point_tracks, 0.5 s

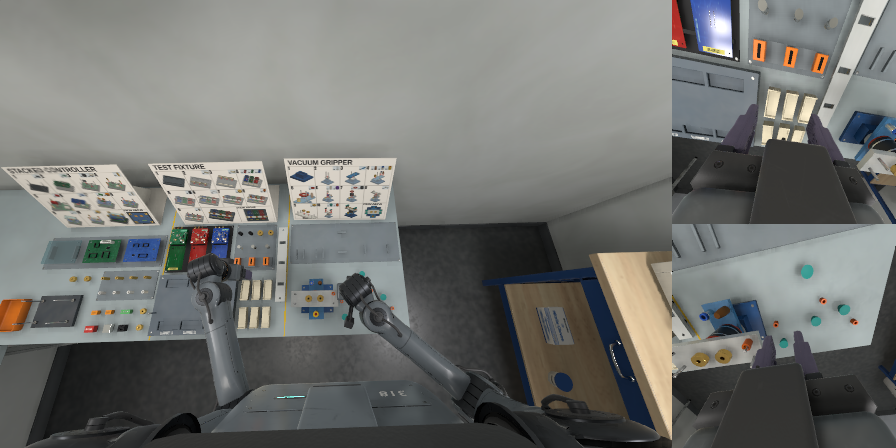R 50 238 784, 0 31 95, 100 -3 1, 28. L -353 187 807, 0 31 95, 100 -3 1, 71. Base. Camera 980, 0 -31 -95
0: (351.9, 290.0, 0.670)
1: (342.4, 291.3, 0.783)
2: (356.2, 290.8, 0.784)
10: (220.9, 271.2, 0.693)
11: (249.7, 274.4, 0.808)
12: (224.5, 275.2, 0.807)
base: (0.000, 0.000, 0.000)

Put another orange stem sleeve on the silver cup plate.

0: (373.5, 288.8, 0.743)
1: (362.0, 290.1, 0.856)
2: (374.6, 289.7, 0.857)
10: (220.9, 271.3, 0.693)
11: (249.7, 274.5, 0.808)
12: (224.5, 275.3, 0.807)
